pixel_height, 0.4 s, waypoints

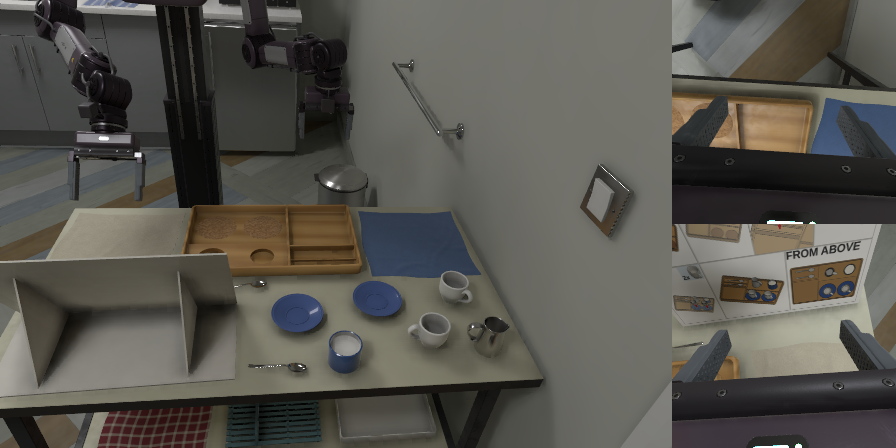R -417 537 805, 5 77 -64, -100 0 -9, 110. L 8 552 1178, 0 100 0, 100 0 9, 110. Base. Camera 758, 4 58 81, 100 -7 0

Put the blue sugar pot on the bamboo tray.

R122179227516485505500 L312144213460464489500
